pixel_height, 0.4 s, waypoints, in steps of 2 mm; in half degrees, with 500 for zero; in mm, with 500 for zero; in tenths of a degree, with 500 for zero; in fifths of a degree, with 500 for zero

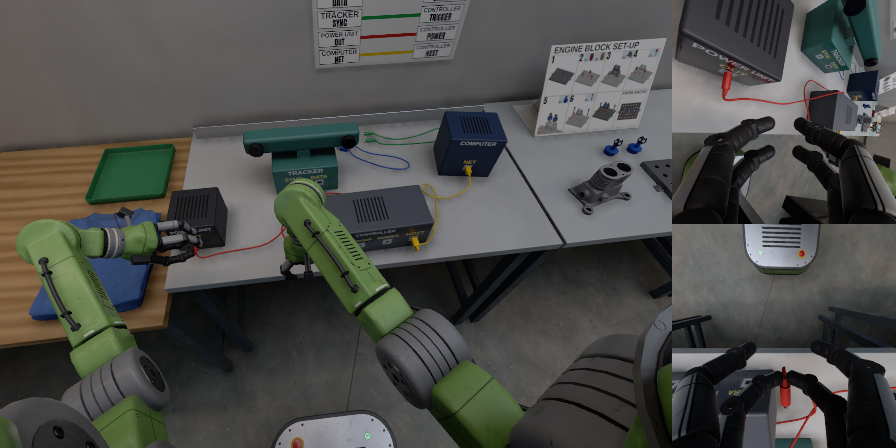R -63 703 363, -1 100 2, -99 -1 -15, 59, tips 18 -38 147, 18 38 147, -18 9 143, -18 -8 143. L -340 656 403, 59 69 42, 67 -71 23, 20, tips 18 18 146, 18 -18 147, -18 -18 146, -18 18 147. Base. Head -6 55. Camera 1670, 0 82 57, 100 0 0

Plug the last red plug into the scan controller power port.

R348269471500500500501t500500500i500500500m500485492r500516492 L190242507500500500499t500500500i500501500m500500500r500500500 B500500500 E500500
